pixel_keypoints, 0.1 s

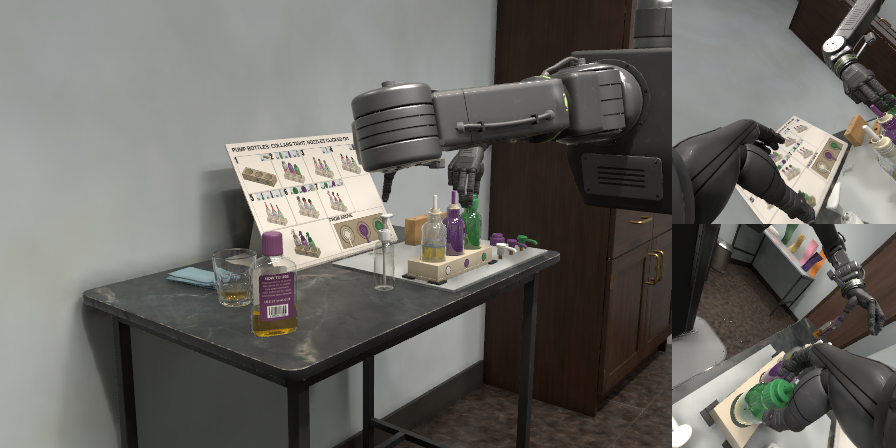R 286 -51 1478, 1 98 20, -47 19 -87, 43, tips 13 11 105, 20 67 106, 6 68 106, -9 34 55, -18 33 49. L 85 -87 1292, -7 62 78, 9 78 -62, 80, tips 13 7 104, 18 -86 105, 3 -85 106, -11 -86 103, -24 -86 87. Base. Camera 397, -1 -98 -20

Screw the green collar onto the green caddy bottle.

R634378500637458501628466498t500500500i500501500m500501500r500500500l500500500 L553359500548457501541402499t501500500i500500500m500500500r500500500l500500500 B500500500
